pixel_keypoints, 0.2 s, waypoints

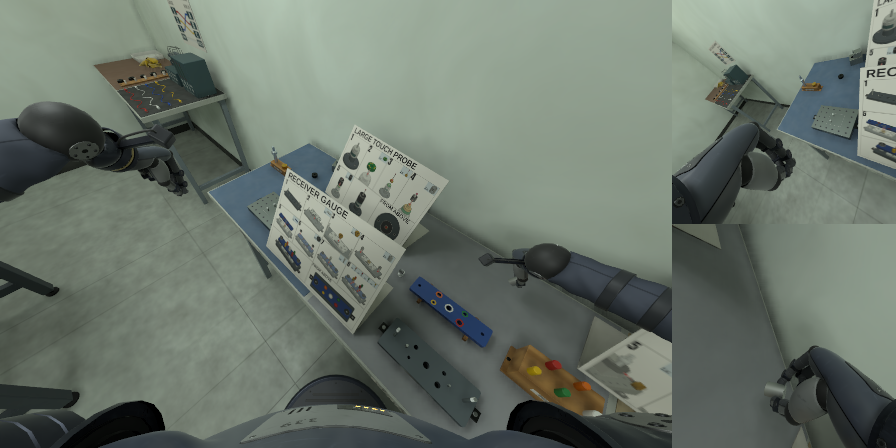R 518 154 633, 34 76 56, 38 -66 65, 8, tips 17 30 124, 18 60 126, 6 45 62, -10 43 56, -22 42 51. L -361 -77 515, 1 64 77, 17 76 -63, 0, tips 15 -45 123, 24 -50 125, 6 -51 125, -10 -43 56, -22 -42 51. Base. Head 0 50. Camera 675, 0 -64 -77

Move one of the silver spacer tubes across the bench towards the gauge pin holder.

R688543506691591495690582484t503520494i501480492m500500500r500499501l500500500 L309377500t502486494i498508497m500506497r500500500l500500500 B500500500
